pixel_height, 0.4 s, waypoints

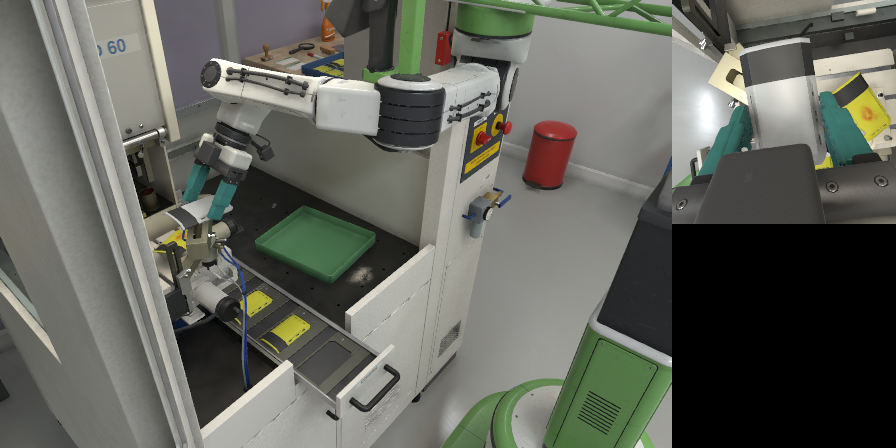R -251 511 796, -43 82 -38, -74 -8 66, 65. Camera 962, 0 57 82, 100 0 0

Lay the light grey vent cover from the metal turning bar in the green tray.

R200188485500500500495
